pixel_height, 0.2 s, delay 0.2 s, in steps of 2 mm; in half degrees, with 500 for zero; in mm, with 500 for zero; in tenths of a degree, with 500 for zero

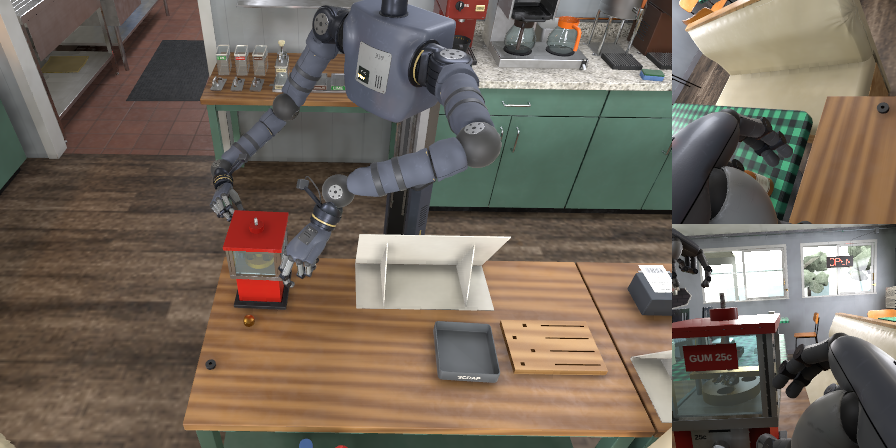R -290 1039 1239, 57 53 -63, -35 -53 -77, 41, tips 15 19 124, 24 75 125, 6 75 125, -10 40 66, -21 39 60. L -73 880 849, 0 100 0, 72 0 69, 59, tips 15 -10 125, 24 -84 126, 6 -84 125, -10 -40 66, -21 -39 60. Base. Camera 2000, 1 65 76, 100 -1 0

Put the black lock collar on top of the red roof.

R238216481500500500501t500500500i500501500m500501500r500500500l500500500 L308284556500498500499t500500500i500501500m500500500r500500500l500500500 B500500500
